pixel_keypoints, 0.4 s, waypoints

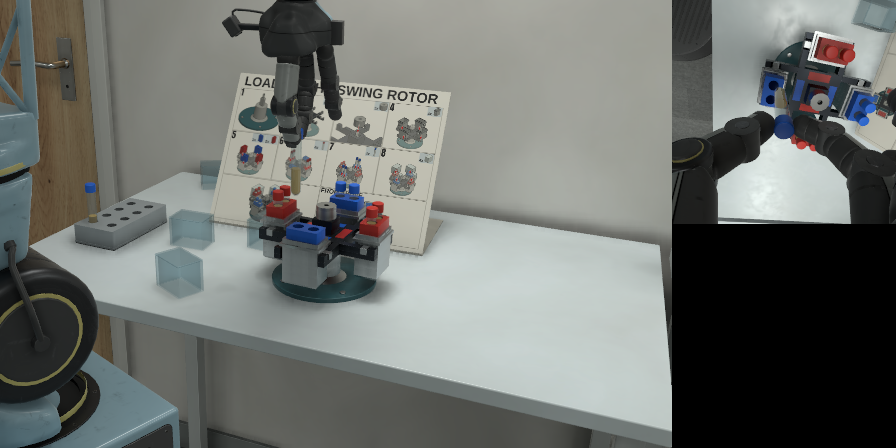R -56 -138 1054, -2 91 41, 24 -39 89, 13, tips 0 -20 175, 30 95 176, 0 17 177, -30 105 172. Base. Camera 514, 3 -93 -36

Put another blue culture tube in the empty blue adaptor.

R477255491475384497478378486t500505499i500500500m500492497r500503497 B500500500
